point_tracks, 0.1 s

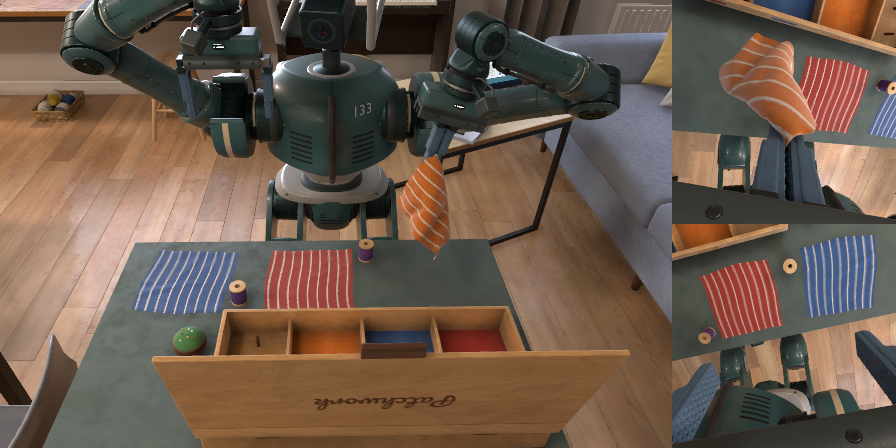R -167 -183 804, 0 79 62, -100 1 -1, 110. L 162 -109 858, -26 81 52, -97 -19 -18, 2. Base. Camera 746, 0 -79 -62
0: (219.2, 31.1, 0.730)
1: (270.8, 107.7, 0.805)
2: (188.9, 108.3, 0.804)
10: (457.7, 92.1, 0.795)
11: (424.3, 157.6, 0.856)
12: (436.6, 160.4, 0.860)
base: (0.000, 0.000, 0.000)

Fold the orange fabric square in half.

10: (457.7, 92.1, 0.795)
11: (424.8, 157.7, 0.856)
12: (435.8, 160.3, 0.860)
